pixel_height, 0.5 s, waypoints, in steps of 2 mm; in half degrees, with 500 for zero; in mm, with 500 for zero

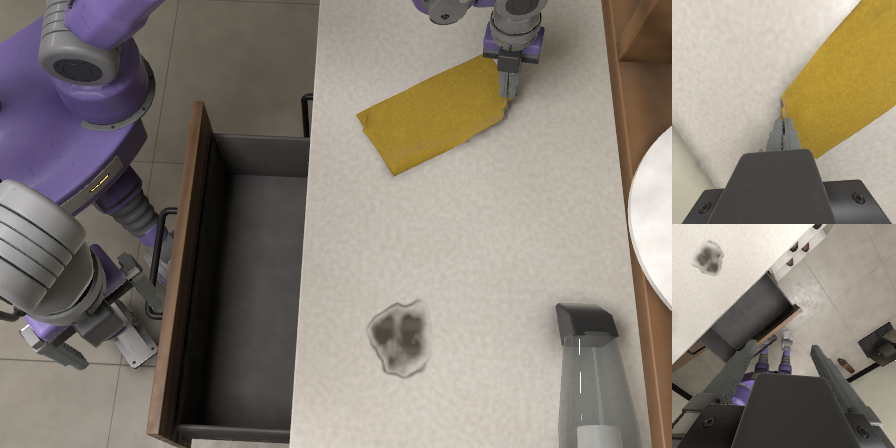R -217 702 171, 0 100 0, -74 0 -67, 80. L 282 982 632, 16 99 -5, -95 17 27, 2. Camera 1899, 0 93 38, 100 -1 0

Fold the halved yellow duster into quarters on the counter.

R115328598 L508088459500500499501
